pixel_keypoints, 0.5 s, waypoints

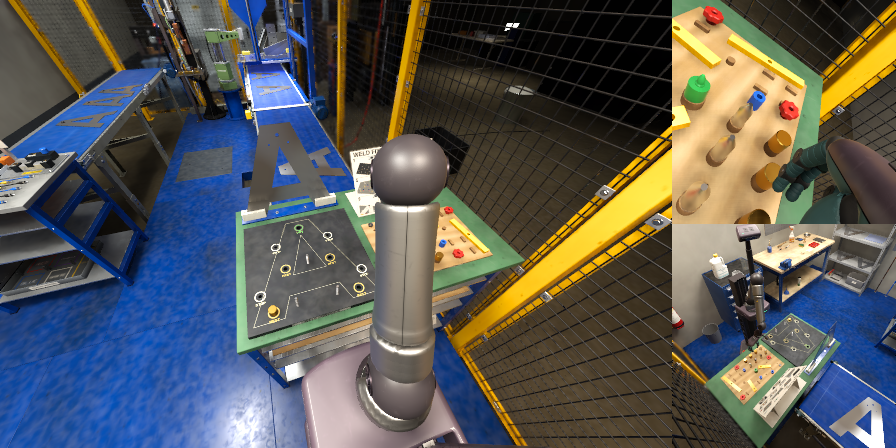R 287 113 813, -1 69 72, 98 -12 13, 38, tips 15 20 124, 23 74 126, 6 74 125, -10 41 66, -21 39 59. Base. Camera 758, 0 -69 -72

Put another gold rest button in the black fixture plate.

R583526543567557539581554538t500500500i500500500m500500500r500500500l500500500 B500500500
